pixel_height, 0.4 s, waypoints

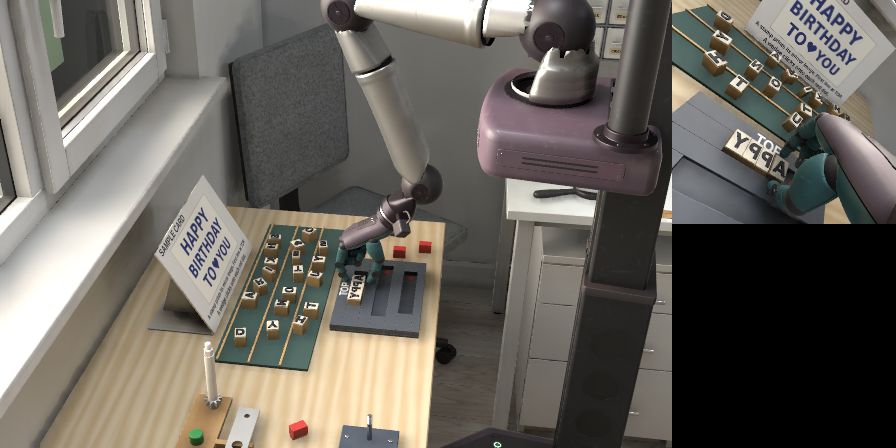R 44 961 1409, 0 100 0, -99 0 15, 19, tips 15 24 124, 15 71 125, 6 44 73, -10 40 65, -21 39 59. Base. Camera 986, 0 51 86, 100 0 0

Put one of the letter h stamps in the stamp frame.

R358271037500500500499t500500500i500500500m500500501r500500501l500500501 B500500500
